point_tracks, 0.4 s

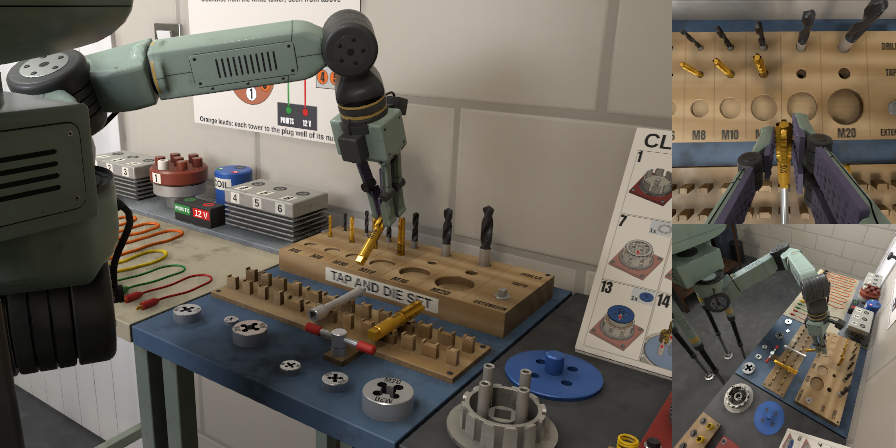R 70 -24 994, 22 82 53, 78 18 -60, 15. Base. Camera 416, 1 -95 -30
0: (367.6, 131.6, 0.931)
1: (374.1, 204.2, 1.005)
2: (394.0, 208.3, 0.984)
base: (0.000, 0.000, 0.000)

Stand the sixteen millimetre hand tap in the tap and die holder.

0: (387.7, 134.9, 0.934)
1: (411.1, 190.3, 1.023)
2: (422.5, 192.5, 1.010)
